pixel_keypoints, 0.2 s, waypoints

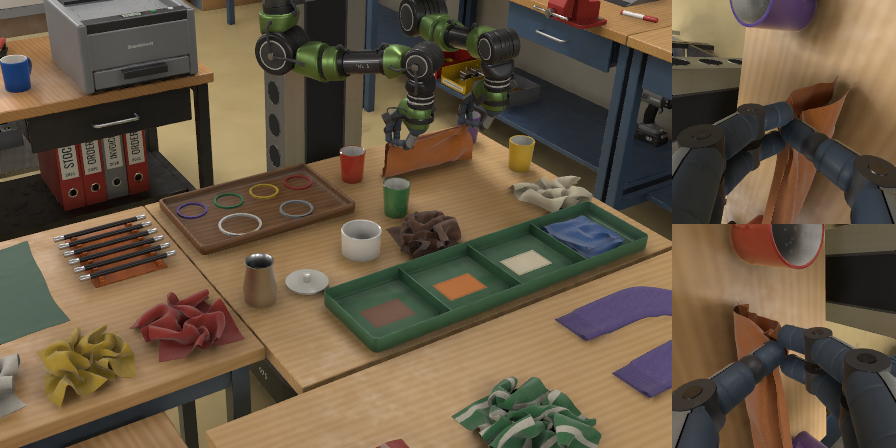R 138 -201 2111, -34 38 86, -38 -89 25, 0, tips 0 -8 146, 12 4 147, -12 4 147. L 323 -255 2210, -35 38 86, 49 85 -19, 0, tips 0 7 144, 12 -3 146, -12 -5 147. Base. Camera 1003, 1 -86 -50

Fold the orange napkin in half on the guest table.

R579335500559376500556365500t500520490i500486493m500484492 L654308500633351500627338500t500486493i500511494m500513494 B500500500
